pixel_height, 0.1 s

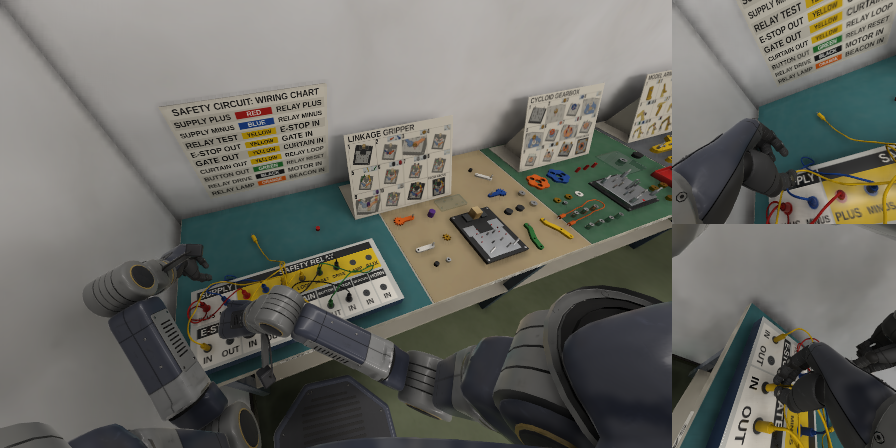R -215 625 169, -4 97 23, -100 -2 -8, 0, tips 15 40 124, 24 54 125, 6 55 125, -10 40 64, -21 39 58. L -329 556 290, 22 97 13, 49 0 -87, 12, tips 15 -28 125, 15 -66 126, 6 -44 74, -10 -40 66, -22 -39 60. Base. Head -11 52. Camera 708, 0 78 62, 100 0 0

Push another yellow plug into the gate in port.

R249330069500500499500t501513496i498493498m499493497r500500497l501501497 L205270152500500500499t500500500i500501500m500500500r500500500l500500500 B500500500 E500500
